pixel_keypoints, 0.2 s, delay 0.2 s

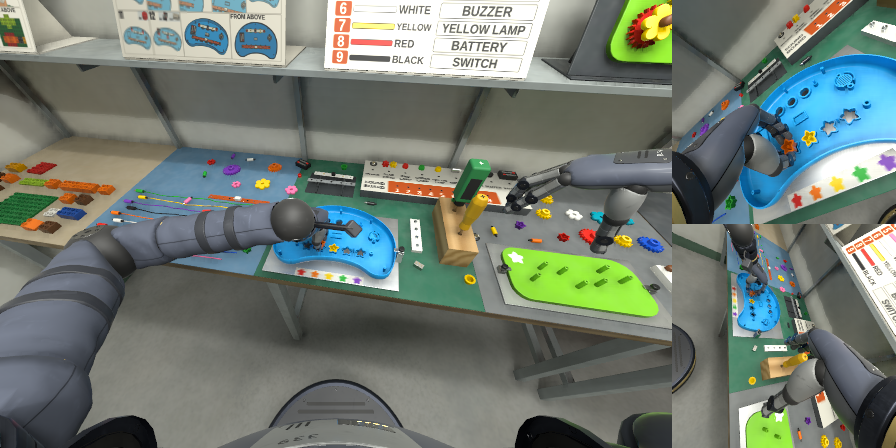R 331 1 354, 0 66 75, -72 -52 46, 96, tips 15 -12 123, 21 106 124, 4 106 125, -13 107 122, -28 104 102. L -42 45 600, 0 65 76, -16 75 -65, 18, tips 15 -29 124, 24 -63 125, 6 -62 125, -10 -41 61, -22 -40 55. Base. Head 0 49. Camera 535, 0 -66 -75

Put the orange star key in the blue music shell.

R787396500 L482481500483531514484520497t500496499i500501499m500503499r500500500l500500500 B500500500 E500499
